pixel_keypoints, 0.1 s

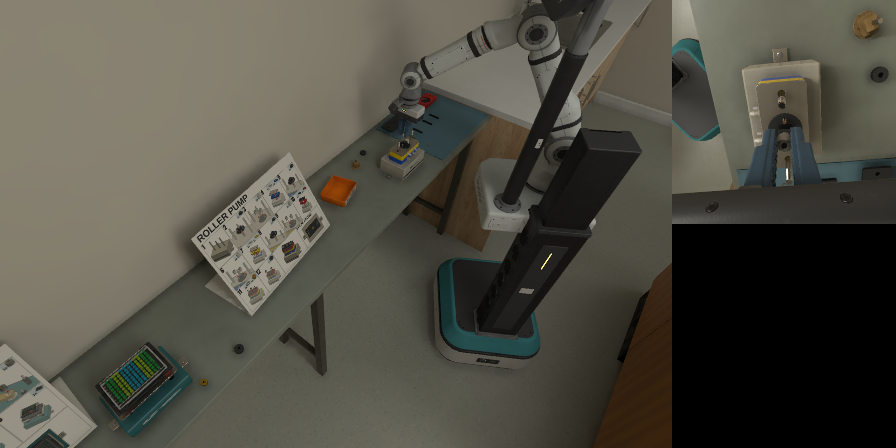R 251 -338 1482, 1 65 76, -77 -48 42, 12. Base. Camera 1947, 0 -66 -75

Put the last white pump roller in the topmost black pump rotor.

R571322503568366504564363501 B500500500
